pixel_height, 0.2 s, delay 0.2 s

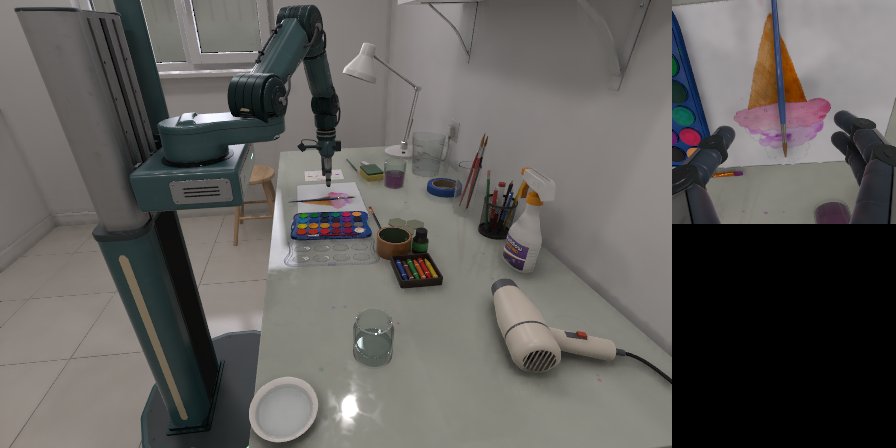R -36 414 1051, 0 100 0, -7 0 100, 78, tips 0 -47 122, 10 46 124, -10 45 123. Camera 495, -1 49 87, 100 2 0

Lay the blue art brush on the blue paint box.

R327184053500499500469t500516487i500483486m500483486
